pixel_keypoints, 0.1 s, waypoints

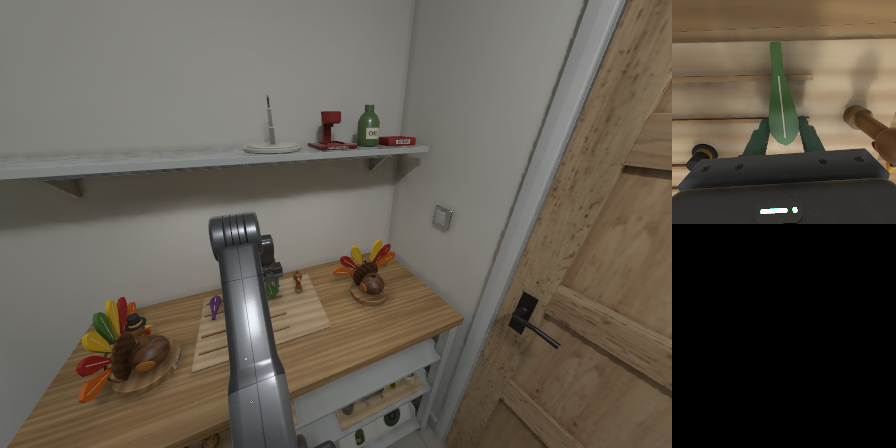R -276 284 953, 0 91 42, 90 -19 39, 41. Base. Camera 1569, 0 -91 -42

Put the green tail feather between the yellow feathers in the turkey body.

R430556490428594493440589488 B500500500
